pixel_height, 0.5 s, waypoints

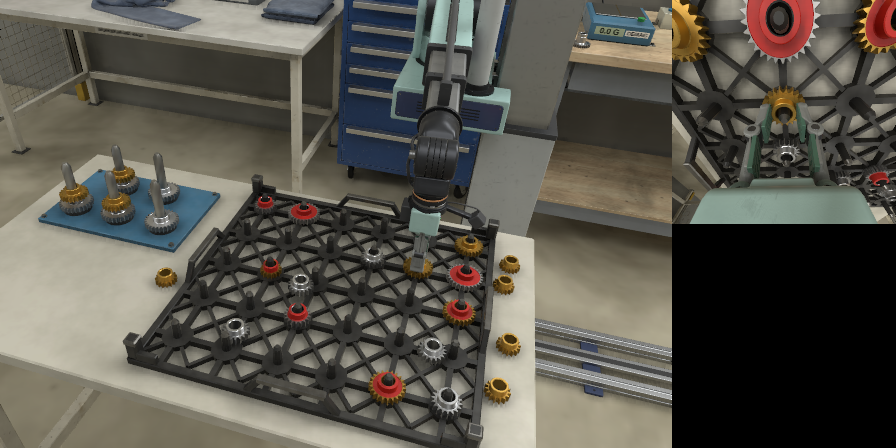R 190 691 816, 0 100 0, -28 0 -96, 32. Base. Camera 736, 2 60 80, 100 -4 0

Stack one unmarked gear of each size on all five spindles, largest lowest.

R422238093500500500485 B500500500
